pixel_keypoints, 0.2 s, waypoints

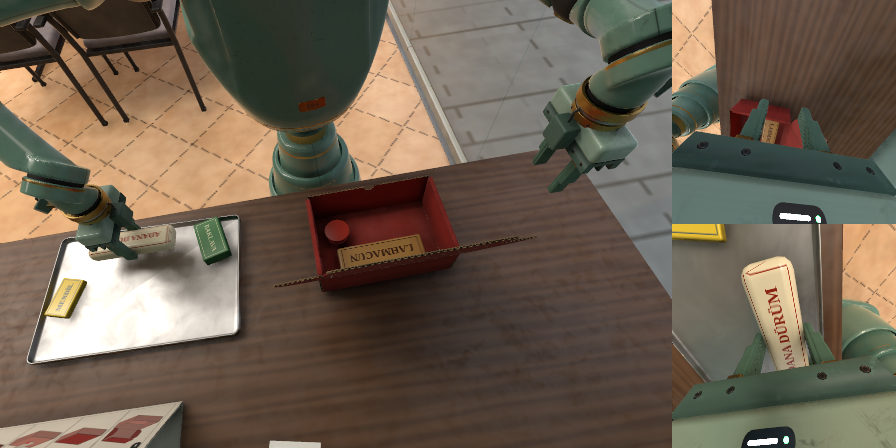R -419 36 720, 5 50 87, -16 -85 50, 52. L 328 -81 538, 5 46 89, 17 87 -46, 43. Base. Camera 1482, -5 -50 -86

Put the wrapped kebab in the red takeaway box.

R259467467295538474300496471 L759333500 B500500500
